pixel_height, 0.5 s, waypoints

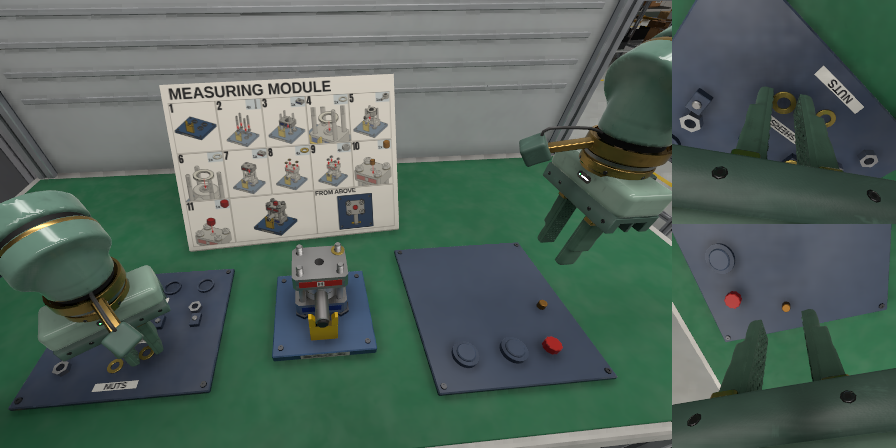R 294 292 286, 0 100 0, -8 0 100, 30. L -262 407 200, 0 100 0, -82 0 -57, 19. Base. Camera 434, 0 67 75, 100 0 0

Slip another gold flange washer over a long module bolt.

R557243142500500500500 L116310117500500500494 B500500500
